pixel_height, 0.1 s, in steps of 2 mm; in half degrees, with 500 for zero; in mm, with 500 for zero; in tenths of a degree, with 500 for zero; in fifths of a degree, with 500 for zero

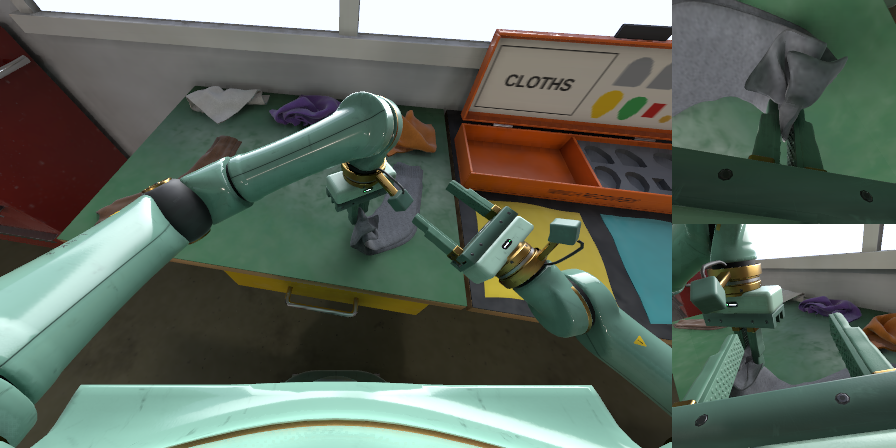R 167 316 240, -68 -6 73, 73 -12 67, 79. L 42 412 284, 0 100 -1, -90 -1 -43, 7. Base. Head 0 57. Camera 1280, 0 84 54, 100 0 0

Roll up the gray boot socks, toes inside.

R437204482 L362208442500493500498 B500500500 E501500
